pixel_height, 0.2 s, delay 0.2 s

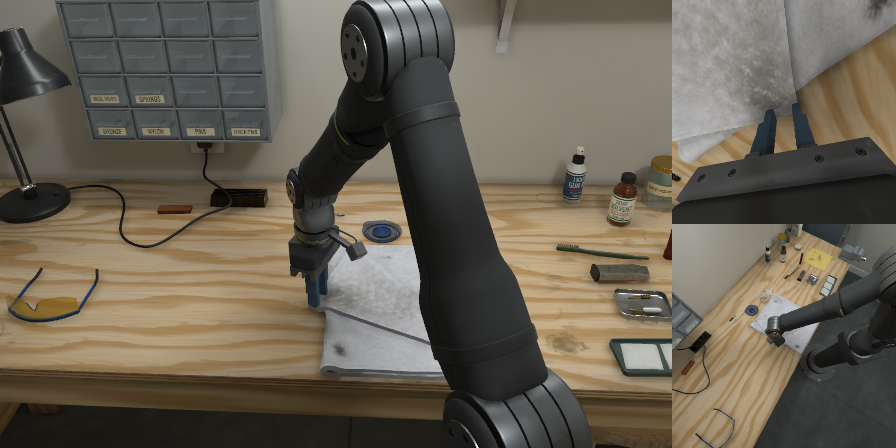R -55 732 920, 0 100 0, -39 0 -92, 24. Camera 760, -2 54 84, 100 3 0

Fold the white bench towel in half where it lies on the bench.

R317297016
